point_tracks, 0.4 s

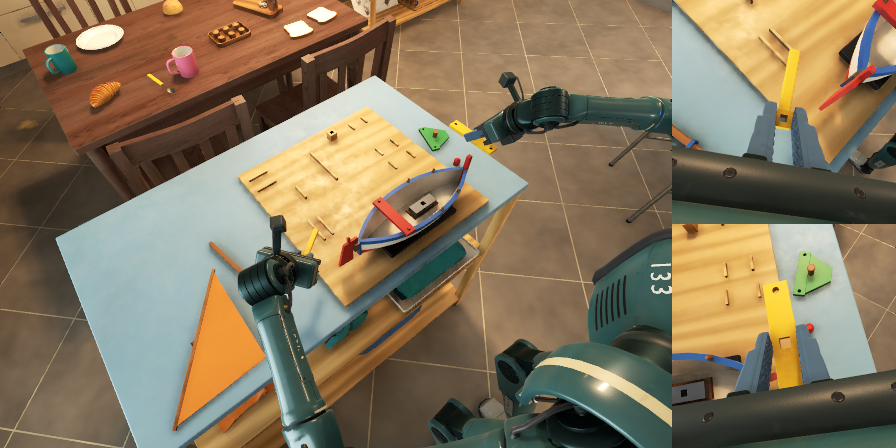R 336 -220 934, -35 2 94, 80 -52 31, 25. L -68 69 800, 22 -11 97, 96 22 -19, 16. Base. Camera 820, -4 -57 -82
0: (512.2, 119.0, 0.822)
1: (467.2, 136.5, 0.927)
2: (479.9, 128.4, 0.941)
10: (281.8, 268.9, 0.684)
11: (310.4, 258.2, 0.797)
12: (294.0, 254.1, 0.804)
base: (0.000, 0.000, 0.000)

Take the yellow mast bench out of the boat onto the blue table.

0: (515.3, 130.6, 0.908)
1: (477.1, 143.2, 1.018)
2: (482.3, 139.8, 1.024)
10: (285.0, 288.9, 0.719)
11: (297.6, 272.2, 0.838)
12: (288.5, 272.6, 0.838)
